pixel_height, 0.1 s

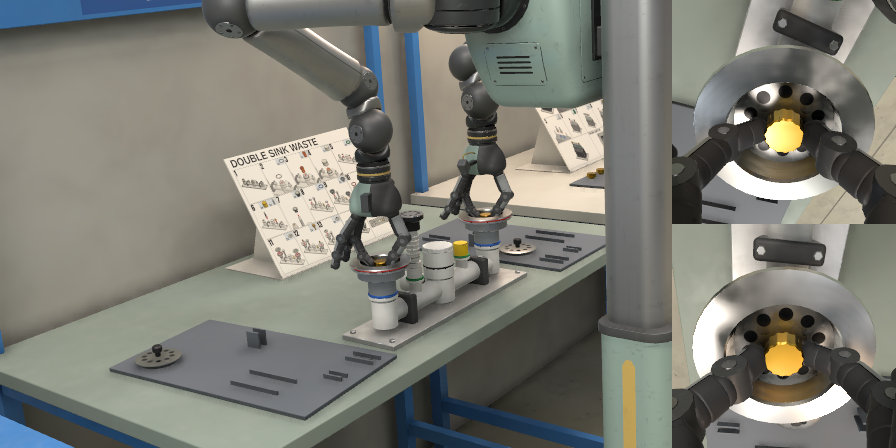R 264 496 1897, 0 100 0, -86 0 52, 19, tips 0 -19 145, 23 83 144, 0 17 146, -23 78 145. L 35 496 1632, 0 100 0, 92 1 -39, 19, tips 0 19 145, 23 -78 145, 0 -17 146, -23 -78 145. Base. Camera 641, -2 25 97, 100 9 0

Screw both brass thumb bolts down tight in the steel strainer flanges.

R485211147500487500488t500499500i500501500r500500500 L379257148500488500487t500500500i500500500m500500500r500500500 B500500500
